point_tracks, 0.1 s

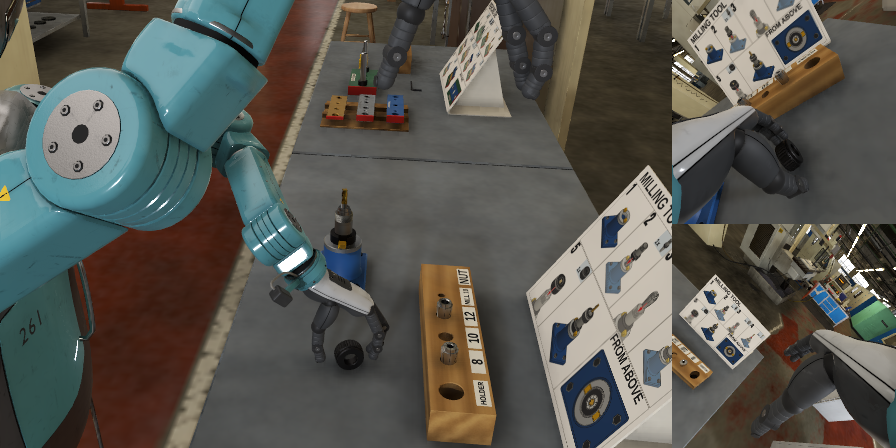R 100 -121 570, -3 88 47, 100 2 3, 96, tips 15 -12 123, 21 106 124, 4 106 125. L 17 192 1042, -1 91 40, -98 6 -17, 64, tips 15 -7 124, 21 -86 125, 4 -86 126. Base. Camera 691, 3 -88 -48
0: (474.3, -83.2, 0.513)
1: (385.6, 73.9, 0.568)
2: (525.8, 77.5, 0.571)
3: (0.015, -0.012, 0.123)
4: (0.021, 0.106, 0.124)
5: (0.004, 0.106, 0.125)
10: (347.8, 280.6, 0.994)
11: (318.4, 353.4, 1.035)
12: (373.3, 348.2, 1.050)
13: (0.015, -0.007, 0.124)
14: (0.021, -0.086, 0.125)
15: (0.004, -0.086, 0.126)
base: (0.000, 0.000, 0.000)

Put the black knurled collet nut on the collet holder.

0: (474.4, -83.1, 0.513)
1: (385.7, 73.9, 0.568)
2: (525.8, 77.5, 0.571)
10: (350.9, 287.9, 0.976)
11: (318.9, 354.0, 1.033)
12: (373.8, 348.9, 1.048)
13: (0.015, -0.008, 0.124)
